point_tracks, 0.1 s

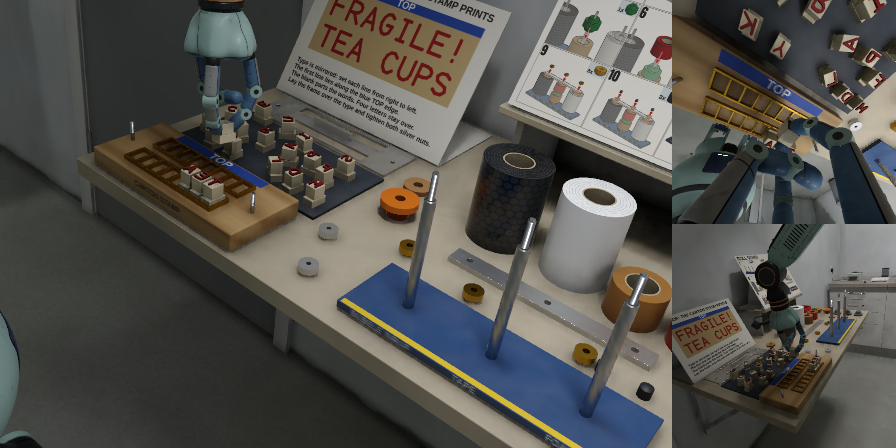R -158 -141 1041, -7 91 41, 80 30 -52, 26, tips 0 28 102, 16 8 147, -15 7 147. Base. Camera 589, 11 -82 -56
0: (219.9, 30.3, 0.992)
1: (207.2, 115.6, 1.053)
2: (231.8, 123.3, 1.029)
3: (0.000, 0.028, 0.102)
4: (0.016, 0.008, 0.147)
5: (-0.015, 0.007, 0.147)
base: (0.000, 0.000, 0.000)

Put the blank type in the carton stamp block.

0: (185.5, 36.2, 0.976)
1: (178.0, 125.2, 1.028)
2: (193.6, 130.1, 1.010)
4: (0.005, 0.007, 0.143)
5: (-0.005, 0.006, 0.142)
